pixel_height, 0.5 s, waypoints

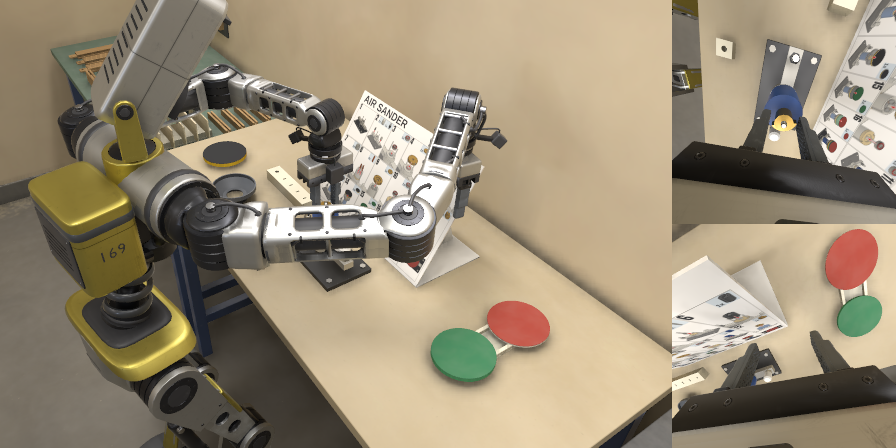R 228 712 987, 0 100 0, 40 0 -92, 71. L -19 777 1068, 0 100 0, 82 0 57, 37. Base. Camera 934, 0 62 79, 100 0 0

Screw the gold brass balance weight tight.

R447200221 L325202156500500500463 B500500500
